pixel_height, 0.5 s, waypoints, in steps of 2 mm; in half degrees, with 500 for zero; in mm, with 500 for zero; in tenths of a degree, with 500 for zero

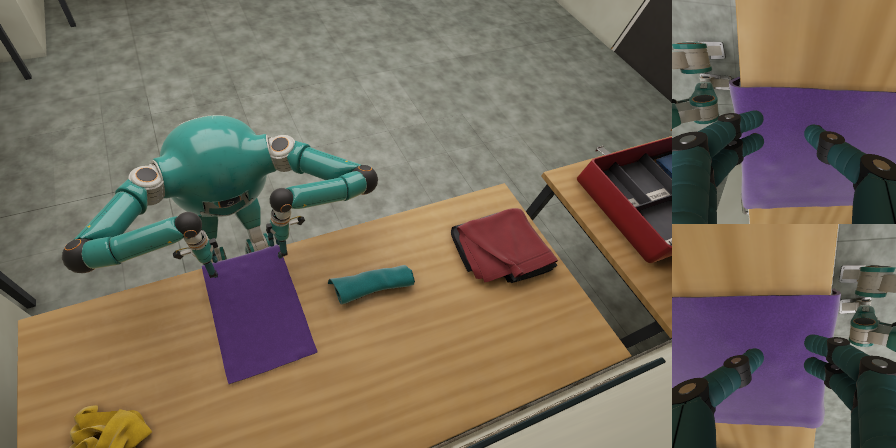R -292 1248 639, 14 99 -3, -37 8 93, 36, tips 0 -27 145, 12 26 146, -12 26 146. L -92 1248 718, -7 99 -12, 39 -8 -92, 36, tips 0 27 145, 12 -26 146, -12 -26 146. Base. Camera 2130, 7 83 55, 100 -8 0

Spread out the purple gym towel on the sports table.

R231321438453504492500t500500500i500500500m500500500 L293301437460497473501t500500500i500499500m500499500
